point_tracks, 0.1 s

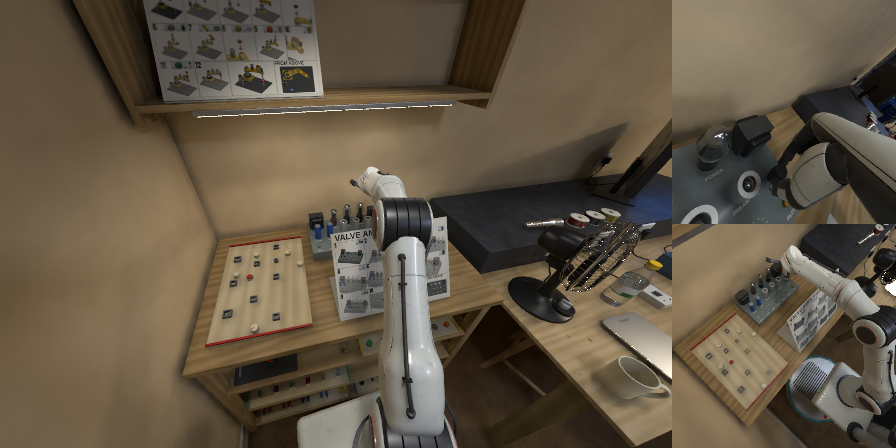R 219 -10 1043, 0 79 61, 78 -38 50, 10, tips 22 44 177, 22 87 179, 10 64 89, -14 61 79, -31 59 72. Base. Camera 1545, 0 -79 -61
0: (385.6, 198.6, 0.970)
1: (379.8, 222.0, 1.035)
2: (384.1, 219.5, 1.050)
3: (0.022, 0.044, 0.177)
4: (0.022, 0.087, 0.179)
5: (0.010, 0.064, 0.089)
6: (-0.014, 0.061, 0.079)
7: (-0.031, 0.059, 0.072)
base: (0.000, 0.000, 0.000)

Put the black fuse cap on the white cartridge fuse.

0: (385.8, 199.1, 0.970)
1: (380.7, 222.0, 1.038)
2: (383.6, 220.4, 1.048)
3: (0.023, 0.057, 0.174)
4: (0.024, 0.074, 0.175)
5: (0.010, 0.064, 0.090)
6: (-0.015, 0.060, 0.079)
7: (-0.031, 0.059, 0.073)
